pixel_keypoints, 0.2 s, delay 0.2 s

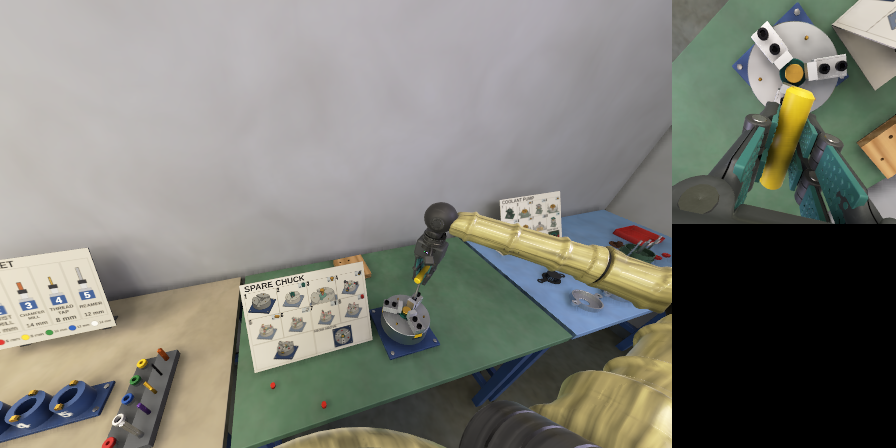R 294 173 765, -1 83 56, -74 -38 55, 20. Base. Camera 833, 0 -82 -57

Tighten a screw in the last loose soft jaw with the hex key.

R594535496586578501584572494 B500500500
